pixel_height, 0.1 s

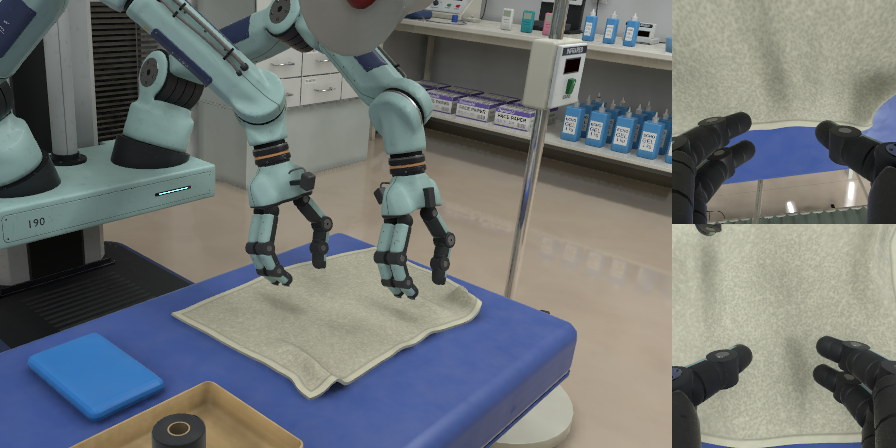R -30 487 1059, 28 94 -18, -74 9 -67, 60, tips 0 -43 177, 15 40 178, -15 41 178. L 175 488 1036, 20 95 -23, 75 0 66, 60, tips 0 42 177, 15 -41 178, -15 -40 178. Camera 569, 2 36 93, 100 -7 0

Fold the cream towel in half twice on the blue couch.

R293252081500492502501t500499500i500500500m500500500 L410284080499491503501t500501500i500499500m500500500
